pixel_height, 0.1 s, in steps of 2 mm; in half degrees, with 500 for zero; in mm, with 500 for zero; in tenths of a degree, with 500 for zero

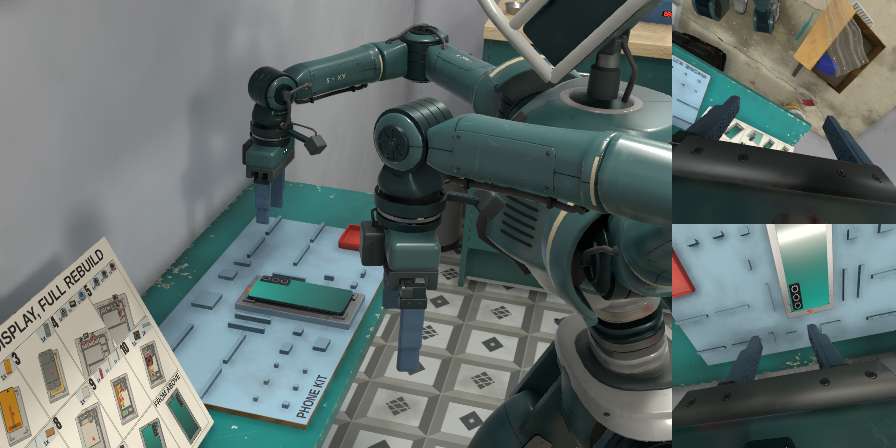R -82 693 1517, 0 100 0, -27 0 -96, 60. L 87 527 873, 0 100 0, 7 0 -100, 110. Base. Camera 1625, 2 43 90, 100 -4 0

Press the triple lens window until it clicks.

done
